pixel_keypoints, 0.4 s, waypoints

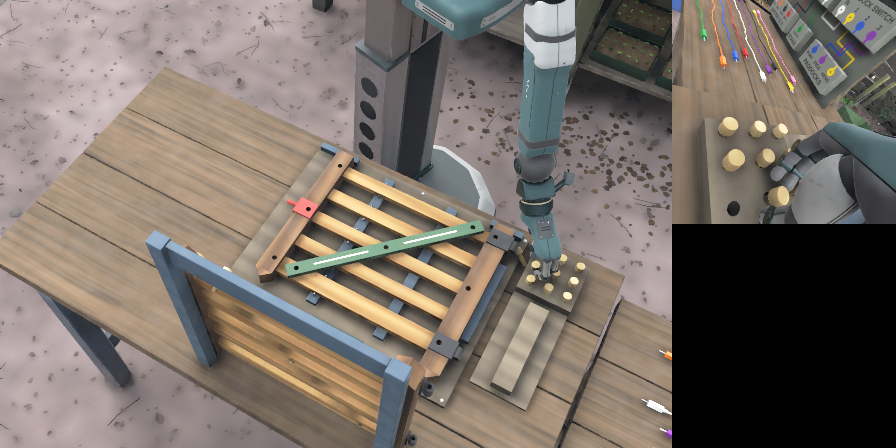R 428 82 1531, 1 53 85, 20 83 -52, 27, tips 15 26 124, 24 68 125, 6 68 125. Base. Camera 1397, 0 -53 -85

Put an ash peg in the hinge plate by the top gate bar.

R712514499695545498701570500t500500500i500500500m500500500 B500500500
